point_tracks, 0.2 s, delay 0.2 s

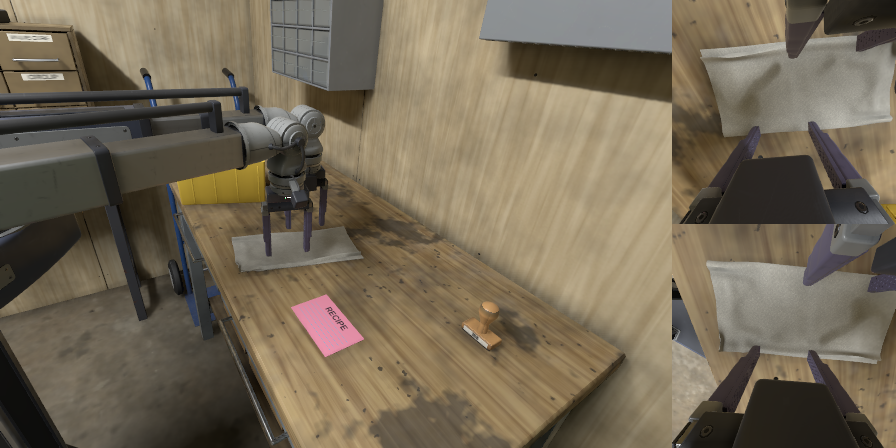R -103 50 743, -6 87 49, 95 -10 28, 70. L -75 -5 845, -6 87 49, -96 9 -28, 70. Camera 1356, 6 -87 -49
0: (286.2, 195.5, 0.684)
1: (265.6, 249.1, 0.730)
2: (307.4, 244.2, 0.756)
10: (305.0, 174.3, 0.786)
11: (285.7, 222.5, 0.832)
12: (322.2, 219.1, 0.858)

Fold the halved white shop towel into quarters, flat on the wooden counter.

0: (315.6, 192.8, 0.702)
1: (302.8, 244.2, 0.754)
2: (324.9, 241.6, 0.768)
10: (320.8, 173.1, 0.797)
11: (308.9, 220.1, 0.848)
12: (328.8, 218.2, 0.863)
